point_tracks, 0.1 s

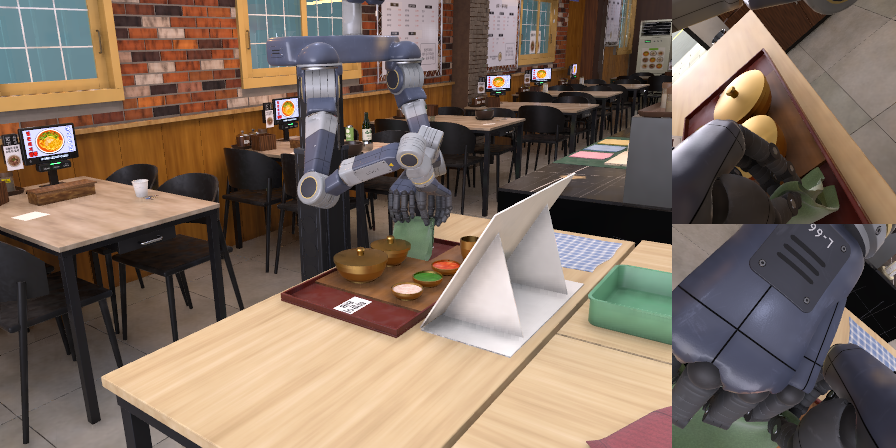R 249 -6 1567, 1 96 26, 65 -21 73, 0, tips 17 45 121, 21 58 125, 4 56 124, -12 52 121, -28 55 109. L 181 -19 1621, 1 97 26, 65 -21 73, 0, tips 18 -45 122, 24 -58 126, 5 -55 125, -13 -51 122, -27 -52 109. Base. Camera 547, -4 -96 -28
0: (428.6, 176.9, 1.536)
1: (425.3, 221.4, 1.560)
2: (429.2, 219.9, 1.575)
3: (0.017, 0.045, 0.121)
4: (0.021, 0.058, 0.125)
5: (0.004, 0.056, 0.124)
6: (-0.012, 0.052, 0.121)
7: (-0.028, 0.055, 0.109)
10: (400.4, 173.7, 1.590)
11: (401.7, 215.4, 1.629)
12: (397.7, 216.8, 1.614)
13: (0.018, -0.045, 0.122)
14: (0.024, -0.058, 0.126)
15: (0.005, -0.055, 0.125)
16: (-0.013, -0.051, 0.122)
17: (-0.027, -0.052, 0.109)
base: (0.000, 0.000, 0.000)

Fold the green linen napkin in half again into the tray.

0: (431.0, 179.2, 1.546)
1: (427.4, 223.5, 1.568)
2: (431.3, 222.2, 1.583)
3: (0.019, 0.065, 0.111)
4: (0.020, 0.042, 0.118)
5: (0.005, 0.050, 0.121)
10: (402.6, 176.0, 1.600)
11: (403.4, 217.6, 1.637)
12: (399.4, 218.9, 1.622)
13: (0.019, -0.068, 0.110)
14: (0.020, -0.040, 0.118)
15: (0.005, -0.047, 0.121)
